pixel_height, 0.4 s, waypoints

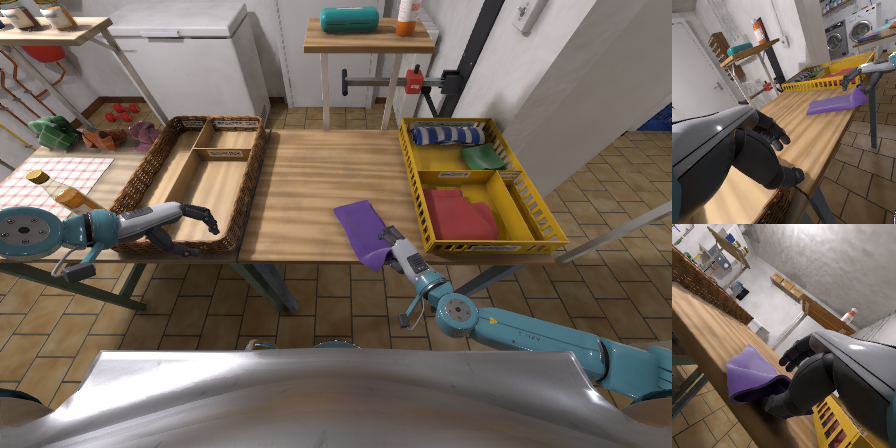R 134 535 266, -25 77 59, -29 -64 71, 52, tips 15 13 125, 21 80 125, 4 80 126. L -282 419 228, 39 92 -2, -51 20 -84, 41, tips 15 -19 125, 21 -75 125, 4 -75 125. Base. Head 0 57. Camera 582, 0 84 54, 100 0 0

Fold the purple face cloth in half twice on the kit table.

R391257046536500515499t500500500i501500500m500500500 Lt500500500i500500500m500500500 B500500500
